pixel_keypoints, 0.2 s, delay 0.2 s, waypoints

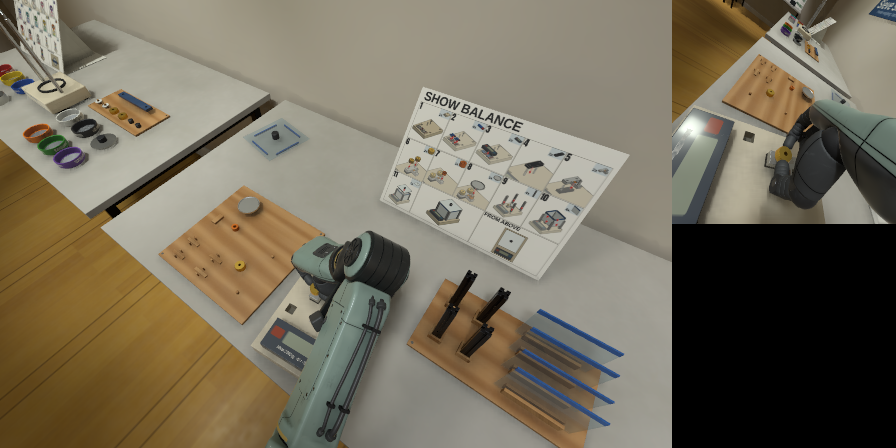R -36 132 654, 3 61 79, -66 -58 47, 9, tips 22 36 129, 24 75 130, 8 53 78, -13 50 69. Base. Camera 661, -3 -61 -79

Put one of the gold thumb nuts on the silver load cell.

R476548502485601504478590499t501502499i501497499m500500500r500500500
